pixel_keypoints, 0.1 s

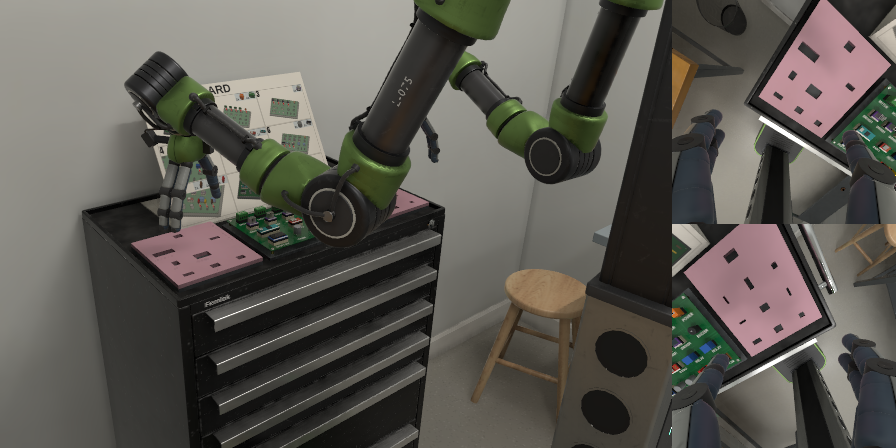R 150 -152 1400, -4 91 42, 97 -6 22, 124, tips 0 -71 146, 12 71 147, -12 68 147. L -245 -32 1095, -3 90 43, 35 -39 85, 126, tips 0 75 146, 12 -74 147, -12 -74 147. Base. Camera 593, 3 -90 -43

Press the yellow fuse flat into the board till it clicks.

R580309509542390511608388505t500496499i500504499m500506499 L354372500t500500500i500500500m500500500 B500500500
